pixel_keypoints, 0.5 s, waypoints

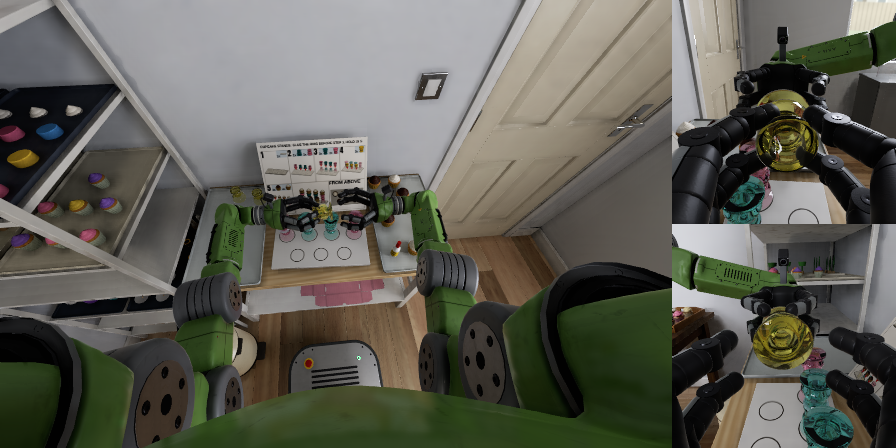R 24 -45 699, -100 8 -5, -9 -83 55, 66, tips 19 -41 146, 18 41 147, -18 41 146, -18 -41 147. L -67 -38 692, 100 -7 5, 9 83 -55, 16, tips 19 21 146, 18 -11 148, -18 -16 146, -18 20 148. Base. Camera 799, 0 -55 -84

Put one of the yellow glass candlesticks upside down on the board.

R528477513492498496489462503t500500500i500500500m500500500r500499500 L439484501478484506477476494t500490497i501521490m501519492r501474488 B500500500
